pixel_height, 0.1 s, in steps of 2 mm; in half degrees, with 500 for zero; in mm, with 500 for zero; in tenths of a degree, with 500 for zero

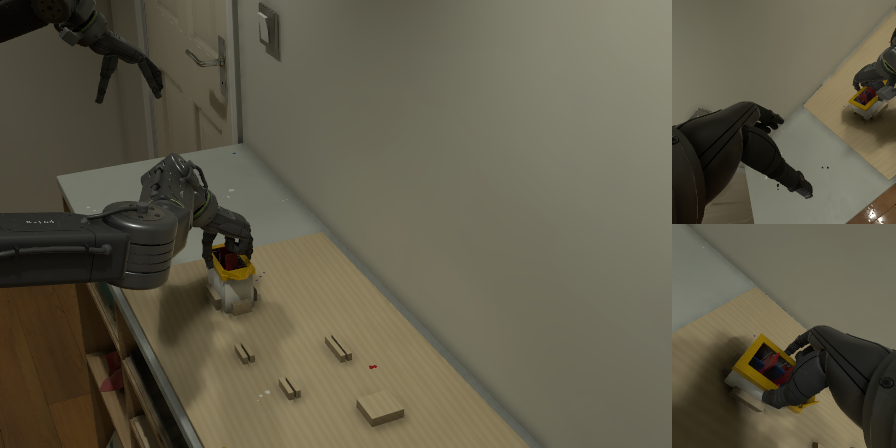R -174 813 1378, -3 100 5, 90 0 43, 36, tips 13 6 105, 13 73 105, 5 38 53, -8 35 47, -18 35 43. L -353 582 1540, 0 100 0, -95 0 -31, 81, tips 13 10 103, 18 -89 104, 3 -90 105, -11 -90 102, -24 -88 86. Base. Camera 1767, 0 48 88, 100 -1 0

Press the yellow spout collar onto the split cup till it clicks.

R229259475503500500485t501518498i501482498m500500501r500500500l500500500 L128094592500500500500 B500500500
